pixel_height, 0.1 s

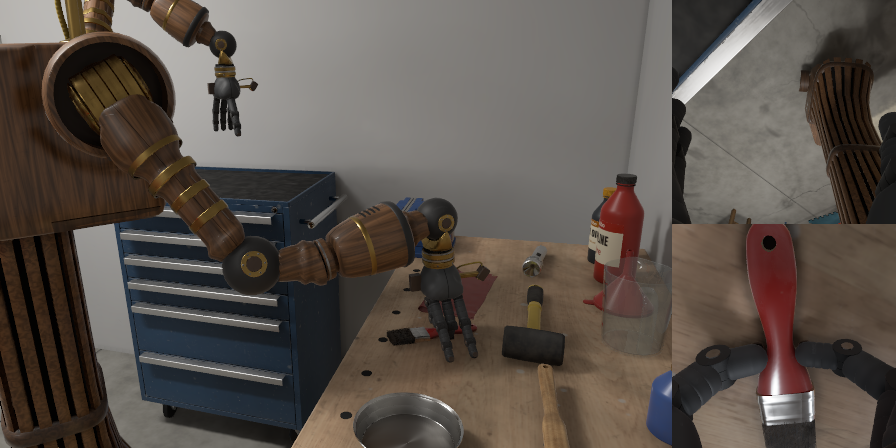R 189 530 959, 7 100 -2, 18 -3 -98, 17, tips 0 -20 129, 23 97 134, 0 15 131, -23 100 131. L -318 207 1634, 0 100 0, 45 0 -89, 126, tips 0 76 145, 23 -74 147, 0 -74 147, -23 -74 147. Camera 534, -1 30 95, 100 3 0

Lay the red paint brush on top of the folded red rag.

R441332005500500500485t500503498i500495504m500493497r500494505 L229127327
